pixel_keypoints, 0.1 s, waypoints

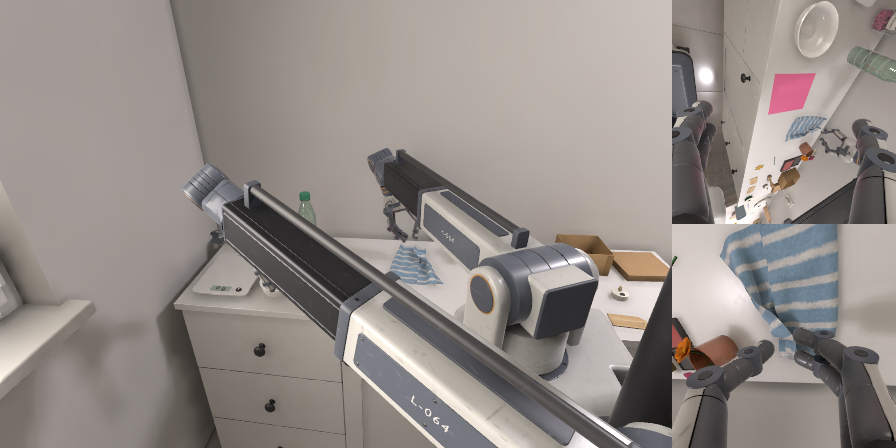R 225 33 1205, 38 87 31, -82 17 54, 17, tips 0 -18 145, 12 17 147, -12 17 146. L -132 65 851, 33 51 79, -10 -82 57, 126, tips 0 75 145, 12 -74 147, -12 -74 147. Camera 1478, -5 -89 -46

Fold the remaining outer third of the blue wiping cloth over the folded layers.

R574471404584529420568527420t500500500i500500500m500500500 L410502499
